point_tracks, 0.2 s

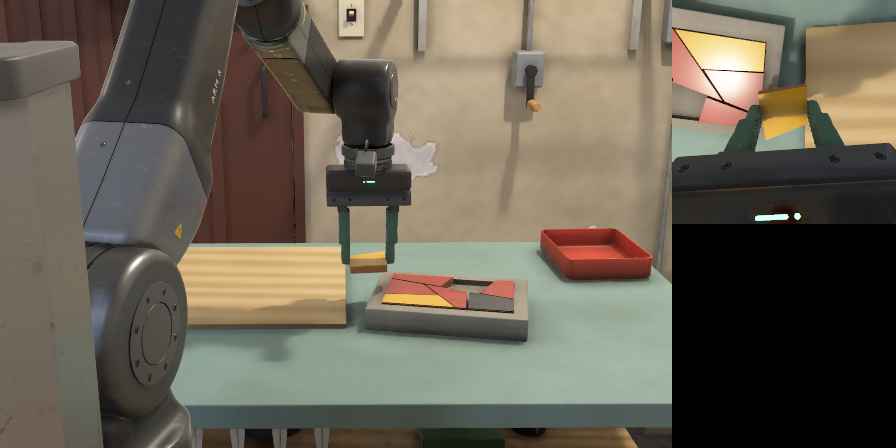R 43 41 1152, 1 96 28, -100 1 -2, 49. Base. Camera 436, -1 -96 -28
0: (367.1, 166.7, 1.118)
1: (392.2, 252.5, 1.152)
2: (341.5, 253.3, 1.151)
base: (0.000, 0.000, 0.000)

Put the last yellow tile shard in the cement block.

0: (385.4, 166.7, 1.117)
1: (407.8, 253.7, 1.147)
2: (361.3, 252.2, 1.155)
